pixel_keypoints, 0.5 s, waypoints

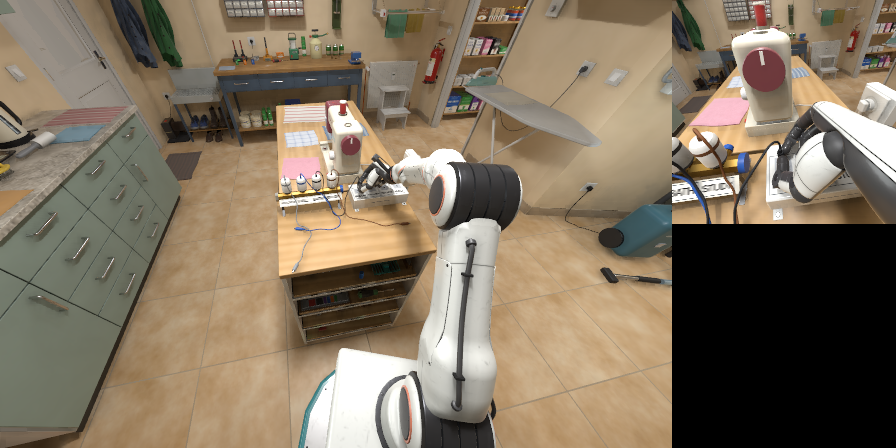R 100 -164 977, -60 44 66, 20 -72 66, 0, tips 24 51 155, 26 78 157, 10 63 91, -14 61 81, -31 59 73. Camera 686, 0 -68 -74

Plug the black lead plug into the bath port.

R542419503521447499522440507t501505498i501495498m500500500r500500499l500500500
